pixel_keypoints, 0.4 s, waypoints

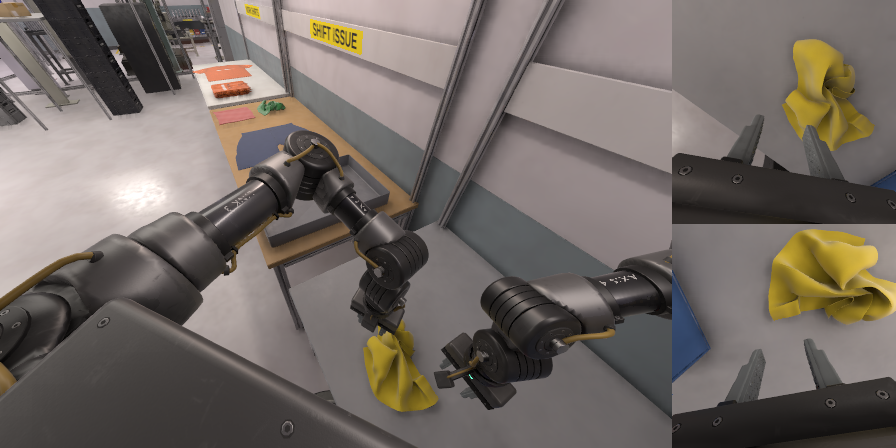R 264 339 493, 0 68 73, -48 -64 60, 48. L 93 259 580, 0 68 73, 85 39 -37, 48. Base. Head 22 47. Camera 1552, 0 -68 -73

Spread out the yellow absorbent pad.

R639732529631758548599735501 L537647529543685521521658528
